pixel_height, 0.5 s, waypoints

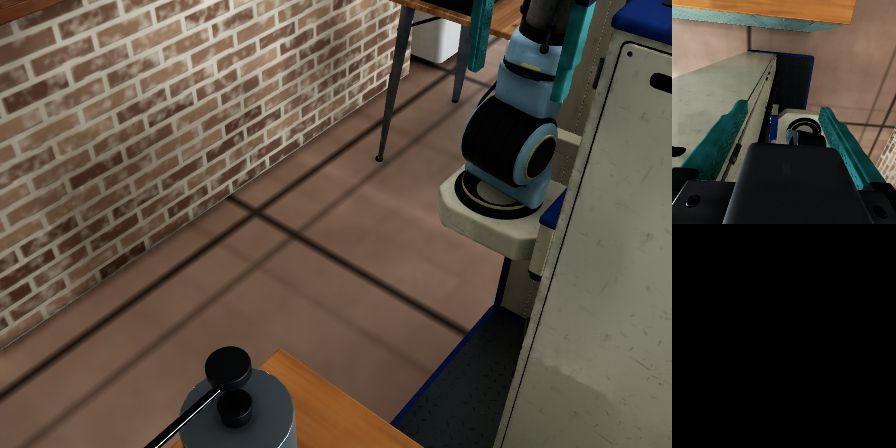R 178 339 603, 0 100 0, -77 0 64, 80. Camera 820, 0 67 75, 100 0 0

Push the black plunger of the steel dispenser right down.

R509075479500500500448
